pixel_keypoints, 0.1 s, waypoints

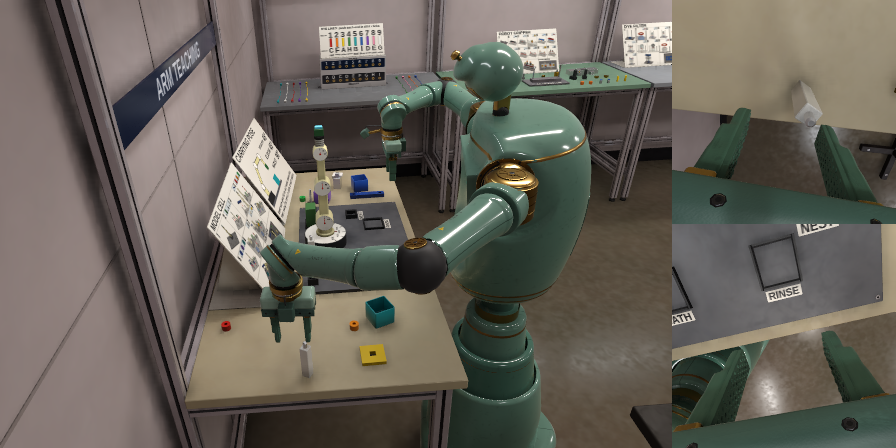R 180 -169 1632, 4 87 50, -4 -49 87, 63. L -95 246 1099, 5 86 50, 100 -2 -7, 56. Base. Camera 1727, -5 -87 -50

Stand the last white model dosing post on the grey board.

R554370500555430500552415500 L456600505477668498446661511 B500500500
